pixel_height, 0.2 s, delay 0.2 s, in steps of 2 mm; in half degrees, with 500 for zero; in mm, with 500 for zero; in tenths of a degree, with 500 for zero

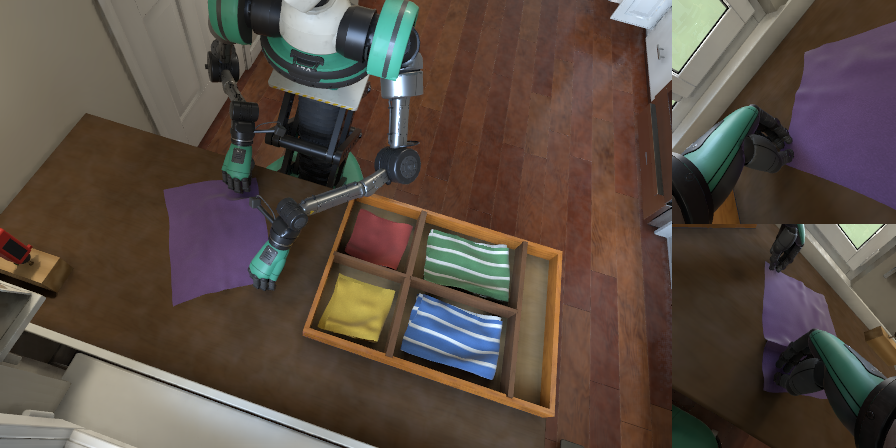R -189 1019 667, 0 100 0, -19 0 -98, 6, tips 15 36 125, 21 57 125, 4 57 125, -13 58 121, -27 60 109. L -115 1019 389, 0 100 0, 58 0 81, 7, tips 14 -36 124, 21 -58 126, 4 -58 125, -13 -58 122, -28 -60 109. Base. Camera 1764, 6 88 47, 100 -7 0

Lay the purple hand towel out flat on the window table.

R255187371501509500501t501500500i500500500m500500500r500500500l500500500 L264279371501509499501t500500501i500499500m500501500r500501500l500500500 B500500500
